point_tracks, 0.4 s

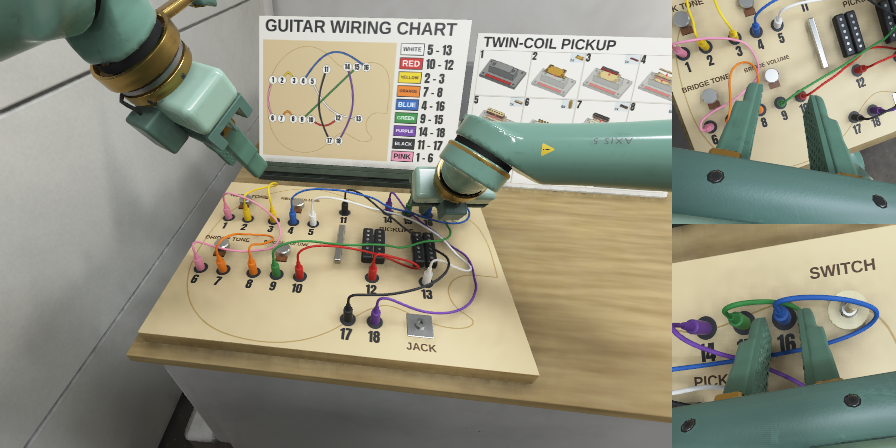R 169 -31 573, 2 23 97, 100 2 -2, 22. L -106 -74 370, 30 38 87, 80 40 -45, 33. Base. Head 0 41. Camera 407, 0 -75 -66
0: (455.0, 180.8, 0.456)
1: (419.6, 205.2, 0.573)
2: (443.8, 205.7, 0.572)
10: (159.6, 75.1, 0.265)
11: (257.2, 165.0, 0.359)
12: (225.5, 150.7, 0.382)
base: (0.000, 0.000, 0.000)
head: (0.001, 0.717)

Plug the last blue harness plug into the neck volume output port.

0: (472.0, 163.8, 0.407)
1: (429.6, 194.6, 0.524)
2: (456.2, 195.0, 0.523)
10: (159.5, 75.1, 0.265)
11: (257.3, 165.1, 0.358)
12: (225.5, 150.7, 0.382)
head: (-0.001, 0.716)
